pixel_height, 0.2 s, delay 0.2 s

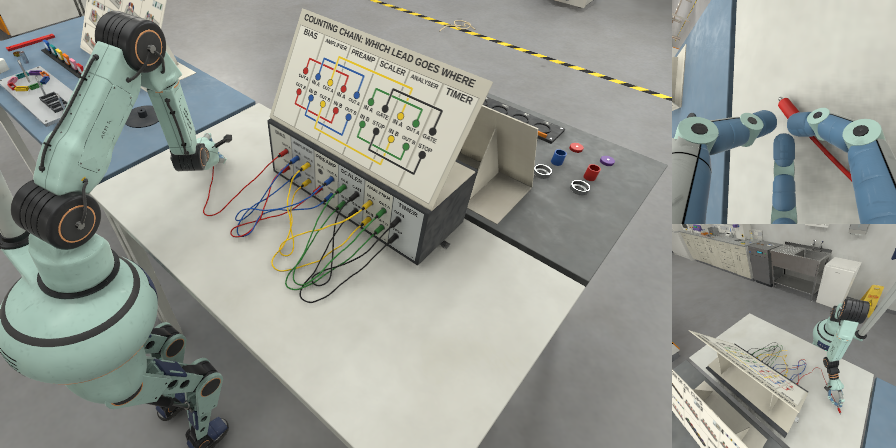R -392 890 1177, -2 55 83, 1 83 -55, 10, tips 0 -15 144, 10 6 142, -10 6 142. Base. Camera 925, 0 72 69, 100 0 0

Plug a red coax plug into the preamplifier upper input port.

R213154016502500500510t500495503i506504505m493503504 B500500500
